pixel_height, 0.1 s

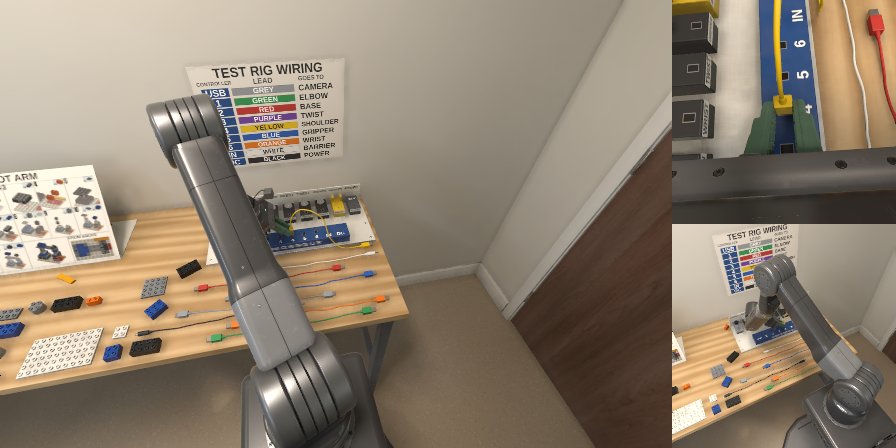R -157 686 678, 67 73 14, 20 0 -98, 16. Base. Head -12 44. Camera 755, 0 70 72, 100 0 0

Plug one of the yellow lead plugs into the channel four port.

R287230067499500500484 B500500500 E501499
